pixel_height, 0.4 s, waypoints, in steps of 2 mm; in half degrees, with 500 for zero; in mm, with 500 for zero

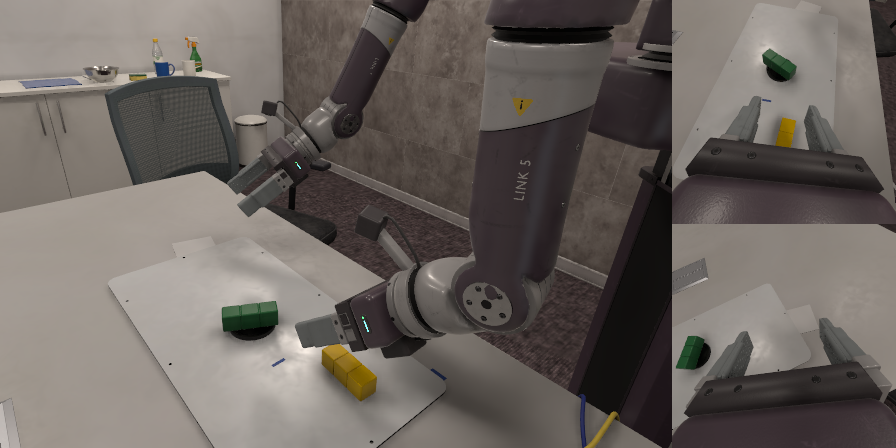R -157 294 705, -76 57 -30, -37 0 93, 94. L 2 325 404, -61 61 51, 70 10 71, 62. Camera 1132, 1 44 90, 100 -3 0

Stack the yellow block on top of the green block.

R241194419 L348339397510511491500
